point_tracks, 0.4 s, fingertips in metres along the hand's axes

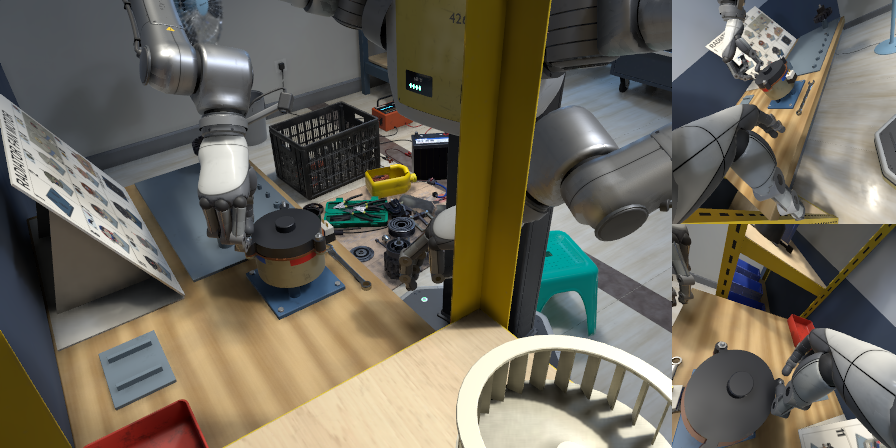R -128 23 774, 8 82 57, -3 57 -82, 7, tips 17 35 122, 18 67 124, 7 47 80, -10 43 71. L 164 76 726, 8 82 57, 97 5 -22, 104, tips 9 10 133, 26 -112 134, 7 -112 135, -11 -43 71. Base. Camera 553, -8 -82 -56
0: (228.9, 165.0, 0.706)
1: (246.7, 233.6, 0.785)
2: (243.7, 244.6, 0.763)
3 thumb: (0.017, 0.035, 0.122)
4 index: (0.018, 0.067, 0.124)
5 middle: (0.007, 0.047, 0.080)
6 ring: (-0.010, 0.043, 0.071)
10: (461.6, 204.3, 0.658)
11: (505.5, 282.8, 0.713)
12: (411.0, 276.0, 0.740)
13 thumb: (0.009, 0.010, 0.133)
14 index: (0.026, -0.112, 0.134)
15 middle: (0.007, -0.112, 0.135)
16 ring: (-0.011, -0.043, 0.071)
base: (0.000, 0.000, 0.000)

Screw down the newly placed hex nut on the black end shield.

0: (229.4, 165.2, 0.708)
1: (246.5, 235.2, 0.783)
2: (244.3, 243.6, 0.767)
3 thumb: (0.018, 0.041, 0.122)
4 index: (0.019, 0.059, 0.124)
10: (461.4, 204.3, 0.658)
11: (505.0, 282.8, 0.713)
12: (411.0, 276.0, 0.740)
13 thumb: (0.008, 0.010, 0.133)
15 middle: (0.007, -0.113, 0.135)
